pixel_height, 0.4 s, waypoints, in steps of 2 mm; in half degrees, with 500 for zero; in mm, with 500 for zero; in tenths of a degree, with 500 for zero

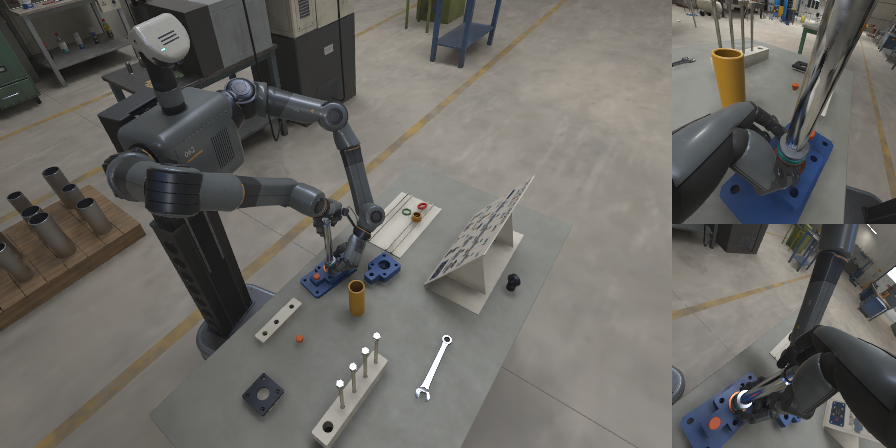R -77 818 816, -1 100 -1, 44 2 90, 35, tips 17 21 123, 26 73 125, 6 73 124, -13 40 67. L -67 1009 817, -70 71 2, -6 -9 99, 19, tips 17 -22 123, 26 -70 125, 6 -45 63, -14 -43 56. Base. Camera 1839, -4 70 71, 100 6 0

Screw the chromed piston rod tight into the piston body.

R325226510501452502501t500500500i500500500m500500501r500500500 L332264415500500500485t505478494i498522493m500500500r500500500
